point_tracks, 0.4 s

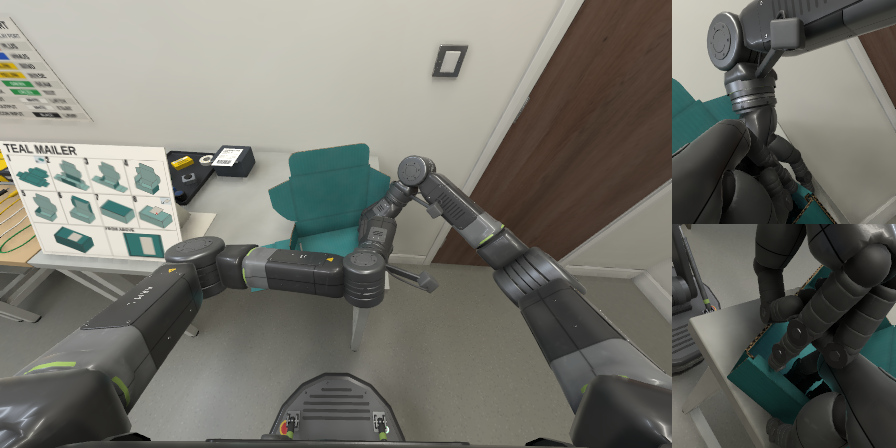R 121 48 644, 13 62 77, -92 36 -14, 17, tips 15 32 123, 21 65 124, 5 63 123, -13 62 121, -27 66 109. L 124 43 566, 20 26 94, -24 95 -21, 0, tips 21 -44 80, 18 -47 124, 7 -43 74, -10 -40 67, -22 -39 60. Base. Camera 1384, 0 -67 -75
0: (378.0, 212.2, 0.551)
1: (382.9, 237.4, 0.646)
2: (371.5, 242.2, 0.641)
3: (0.015, 0.032, 0.123)
4: (0.021, 0.065, 0.124)
5: (0.005, 0.063, 0.123)
6: (-0.013, 0.062, 0.121)
7: (-0.027, 0.066, 0.109)
10: (384.2, 228.7, 0.453)
11: (383.4, 244.0, 0.564)
12: (384.9, 236.3, 0.568)
13: (0.021, -0.044, 0.080)
14: (0.018, -0.047, 0.124)
15: (0.007, -0.043, 0.074)
16: (-0.010, -0.040, 0.067)
17: (-0.022, -0.039, 0.060)
base: (0.000, 0.000, 0.000)

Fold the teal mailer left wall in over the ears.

0: (377.9, 212.3, 0.551)
1: (384.9, 236.5, 0.647)
2: (369.4, 243.0, 0.640)
3: (0.015, 0.024, 0.125)
4: (0.021, 0.068, 0.126)
5: (0.004, 0.069, 0.125)
6: (-0.013, 0.070, 0.121)
7: (-0.028, 0.071, 0.109)
10: (384.1, 228.7, 0.453)
11: (383.2, 244.0, 0.564)
12: (384.8, 236.4, 0.569)
13: (0.021, -0.045, 0.080)
14: (0.017, -0.048, 0.125)
15: (0.006, -0.043, 0.074)
17: (-0.023, -0.038, 0.060)
